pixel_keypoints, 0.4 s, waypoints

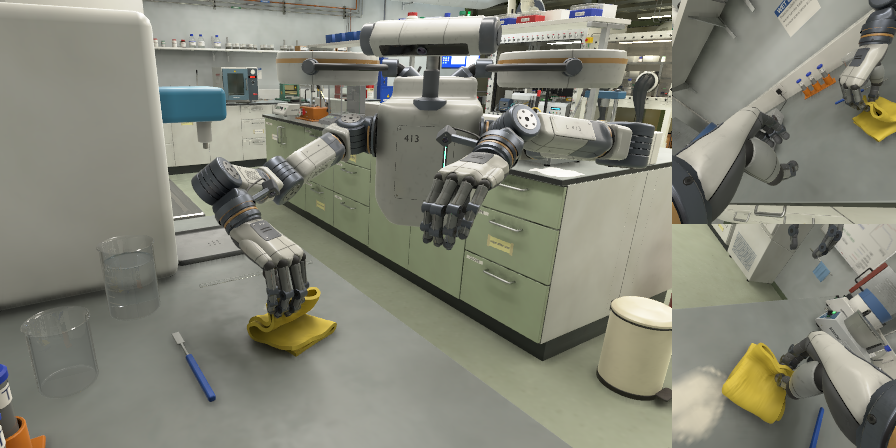R -77 125 706, 8 97 21, 82 5 -57, 1, tips 15 41 123, 20 58 125, 4 57 125, -13 53 121, -27 55 109. L 147 18 634, -27 96 0, 62 17 77, 36, tips 15 -21 124, 21 -72 125, 4 -73 125, -12 -73 122, -28 -75 110. Camera 402, 1 -95 -32

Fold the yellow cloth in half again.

R435495510440605504448607508t502515494i500490497m500496498r500500500l500499500 L627395500613524502593513497t500500500i500500500m500501500r500500500l500500500
